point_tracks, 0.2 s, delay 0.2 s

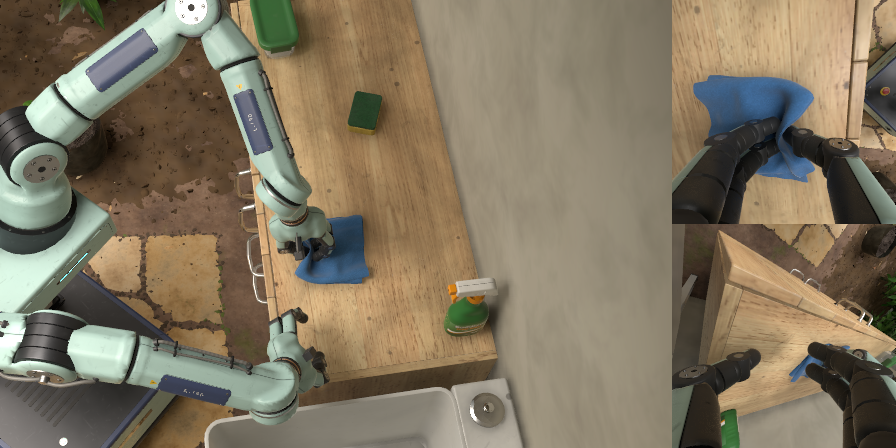R -58 230 1700, 18 -18 97, -53 -84 -6, 60, tips 0 -42 176, 15 40 178, -15 40 178. L -58 54 1828, 14 42 90, -98 19 6, 0, tips 0 9 178, 15 -14 179, -15 -12 179. Camera 2509, 1 -44 -90
0: (292.0, 360.3, 1.584)
1: (316.6, 356.6, 1.702)
2: (295.0, 322.9, 1.698)
3: (0.000, -0.042, 0.176)
4: (0.015, 0.040, 0.178)
5: (-0.015, 0.040, 0.178)
10: (298.0, 224.9, 1.720)
11: (303.3, 249.5, 1.829)
12: (312.5, 247.7, 1.827)
13: (0.000, 0.009, 0.178)
14: (0.015, -0.014, 0.179)
15: (-0.015, -0.012, 0.179)

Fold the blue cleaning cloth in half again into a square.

0: (292.1, 360.3, 1.584)
1: (316.8, 356.7, 1.703)
2: (295.0, 322.7, 1.698)
5: (-0.015, 0.041, 0.178)
10: (298.4, 225.5, 1.718)
11: (303.7, 250.1, 1.826)
12: (312.9, 248.2, 1.825)
13: (0.000, -0.006, 0.170)
14: (0.015, 0.000, 0.174)
15: (-0.015, 0.002, 0.174)
